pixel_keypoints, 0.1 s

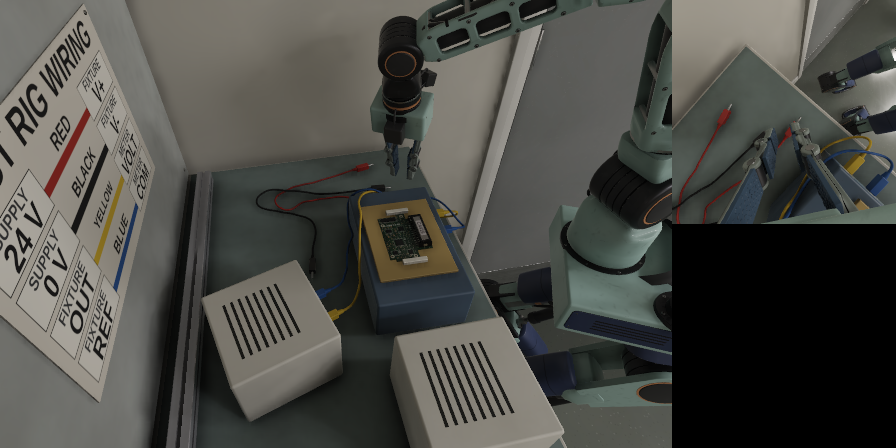R 136 -116 837, 15 50 86, 91 26 -31, 22. Base. Camera 1447, -4 -70 -71

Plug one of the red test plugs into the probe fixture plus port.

R557354505556411504572422494 B500500500
